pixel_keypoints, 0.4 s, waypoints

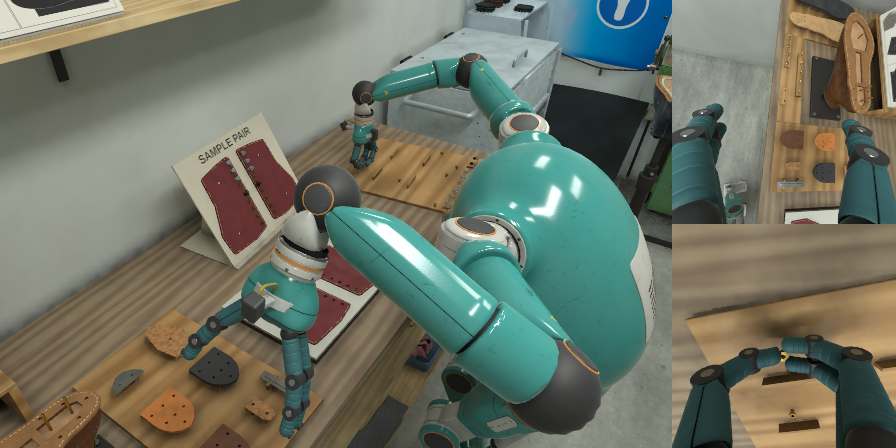R 83 -180 1557, 1 81 58, 56 -49 67, 1, tips 0 -11 129, 12 6 130, -12 8 131. L -108 182 572, -42 89 16, -84 -45 31, 126, tips 0 75 145, 12 -74 147, -12 -74 147. Base. Camera 1611, 0 -81 -58

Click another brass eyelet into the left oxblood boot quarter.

R526351491525405494526403490t500502499i500500500m500498499 B500500500
